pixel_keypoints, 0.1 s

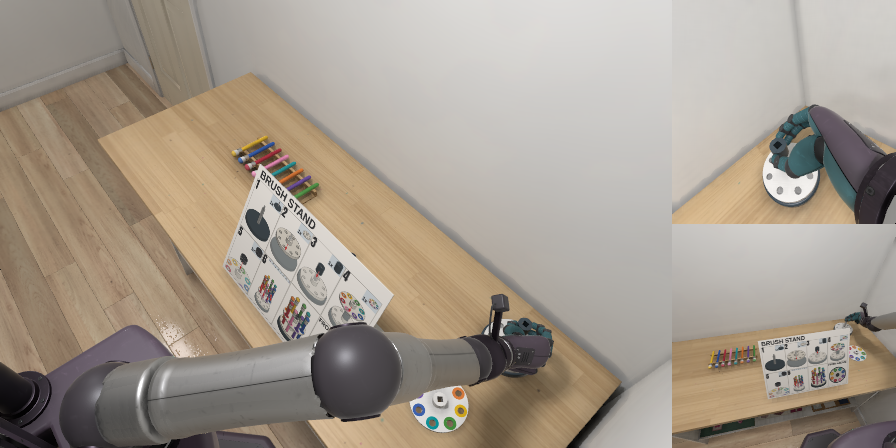R 381 210 955, 25 -15 96, 94 26 -21, 21, tips 15 27 125, 24 63 125, 7 62 125, -10 43 56, -22 42 51. Base. Camera 1836, 0 -62 -79

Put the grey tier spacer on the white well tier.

R693692507678653504692658508t501519495i499492498m499490496r500499500l501500500
